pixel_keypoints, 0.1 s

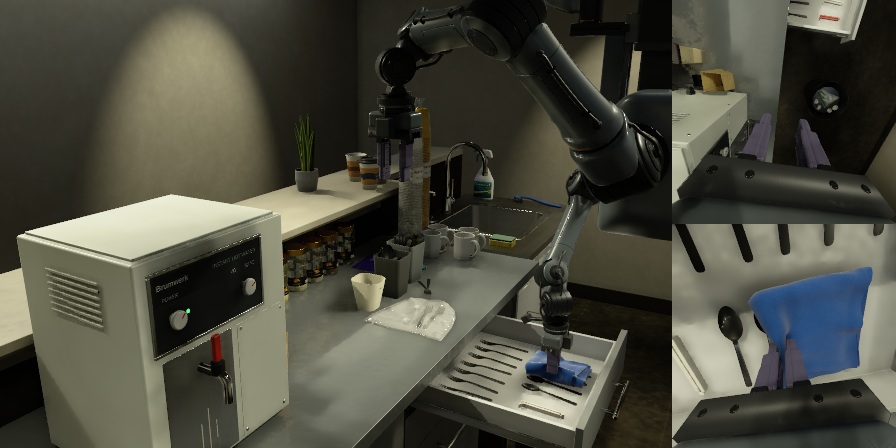R 625 413 1738, 7 94 33, 55 -32 77, 10. L 118 -100 1209, 2 96 27, 80 15 -59, 36. Base. Camera 1667, -2 -96 -27

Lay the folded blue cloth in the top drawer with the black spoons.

R716660497713717501715711497 L558334500
